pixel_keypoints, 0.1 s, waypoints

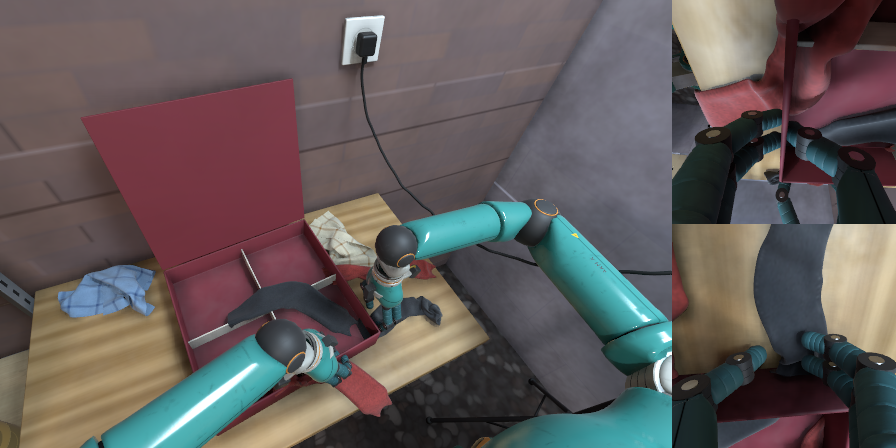R 90 198 733, -6 68 73, 50 65 -57, 30, tips 0 -24 145, 12 23 147, -12 23 147. L 2 265 643, 33 42 84, -50 -68 54, 0, tips 0 7 144, 12 -7 146, -12 -7 146. Base. Camera 1447, 8 -65 -75

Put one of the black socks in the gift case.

R546592516531620517544651512t500500500i500500500m500500500 L476691499497692500502706500t500471480i500525486m500528484 B499500500
